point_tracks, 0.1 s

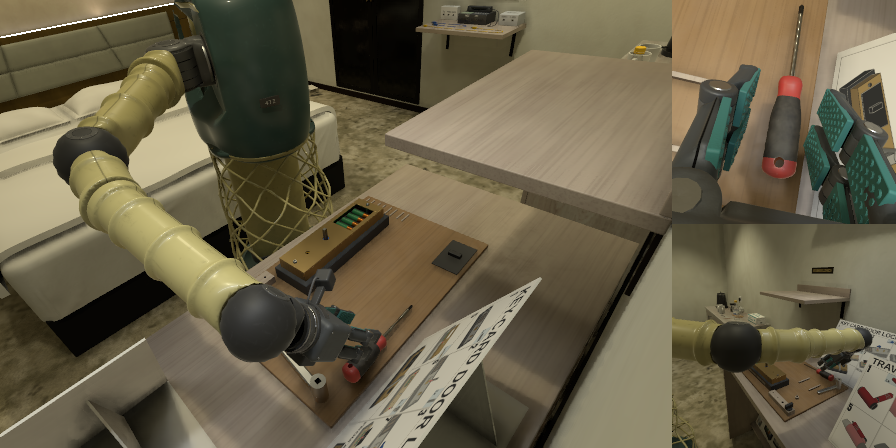R 30 182 629, 52 29 81, 71 39 -59, 46. Base. Camera 620, -9 -79 -61
0: (311.8, 328.3, 0.533)
1: (338.7, 322.5, 0.649)
2: (368.3, 345.0, 0.610)
base: (0.000, 0.000, 0.000)

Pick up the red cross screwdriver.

0: (314.5, 338.0, 0.538)
1: (339.3, 330.5, 0.655)
2: (369.6, 352.0, 0.617)
